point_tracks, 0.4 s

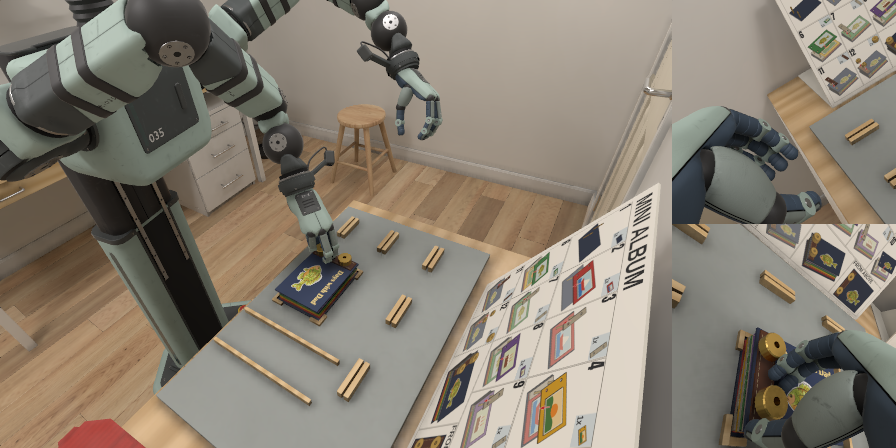R -24 45 706, 8 77 64, 44 55 -71, 34, tips 12 15 105, 21 62 105, 6 62 105, -8 34 51. L 148 -179 740, -16 94 31, -83 -30 48, 30, tips 13 -18 104, 18 -61 105, 3 -61 105, -11 -61 102. Base. Camera 534, -8 -77 -63
0: (314.7, 194.6, 0.630)
1: (316.2, 238.8, 0.725)
2: (328.3, 256.2, 0.687)
3: (0.012, 0.015, 0.105)
4: (0.021, 0.062, 0.105)
5: (0.006, 0.062, 0.105)
6: (-0.008, 0.034, 0.051)
10: (425.7, 65.0, 0.702)
11: (399.4, 128.5, 0.752)
12: (423.2, 133.2, 0.728)
13: (0.013, -0.018, 0.104)
14: (0.018, -0.061, 0.105)
15: (0.003, -0.061, 0.105)
16: (-0.011, -0.061, 0.102)
base: (0.000, 0.000, 0.000)

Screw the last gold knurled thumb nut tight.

0: (314.0, 192.8, 0.628)
1: (314.6, 238.3, 0.722)
2: (329.6, 254.1, 0.685)
4: (0.020, 0.062, 0.105)
6: (-0.008, 0.034, 0.055)
10: (425.6, 65.0, 0.702)
11: (399.4, 128.5, 0.752)
12: (423.2, 133.3, 0.728)
14: (0.018, -0.060, 0.105)
